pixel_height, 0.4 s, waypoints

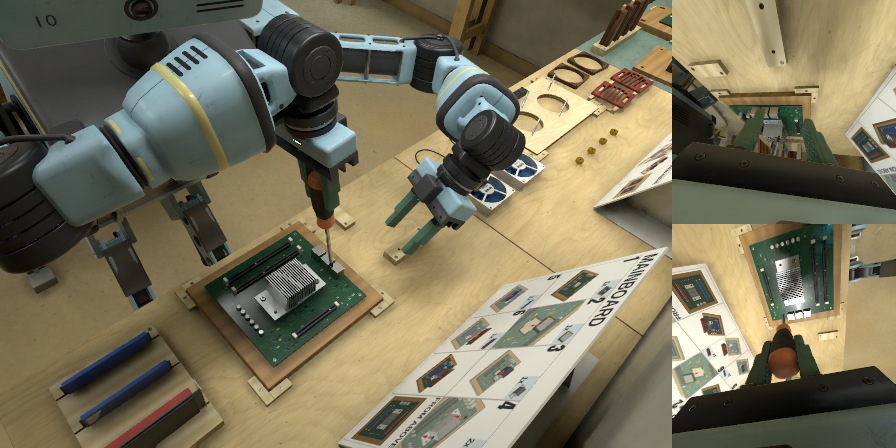R 19 476 474, 17 99 -1, -67 13 73, 29. L 160 609 525, -52 83 -21, 37 0 -93, 53. Base. Camera 721, 6 75 66, 100 -8 0

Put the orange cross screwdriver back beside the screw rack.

R316198236496469489471 L394210161495497511500
